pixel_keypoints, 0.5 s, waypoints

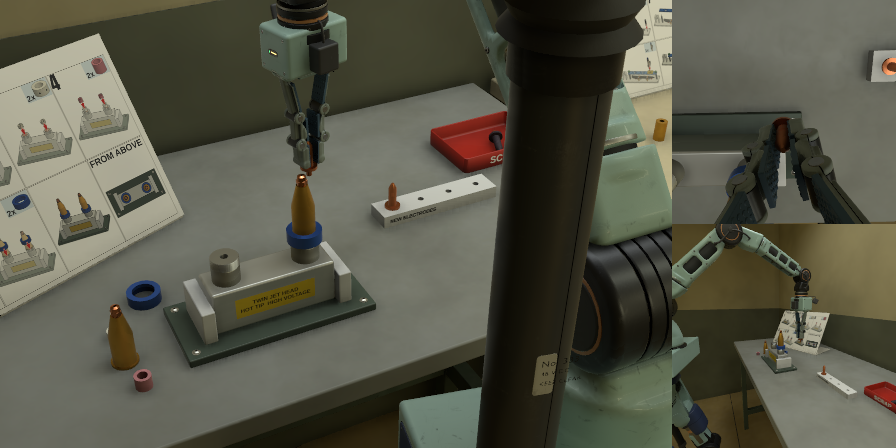R -37 -100 1225, 2 84 55, 78 -36 52, 11. Base. Camera 775, -2 -83 -55

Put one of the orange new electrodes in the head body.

R390329416392462424407456417 B500500500
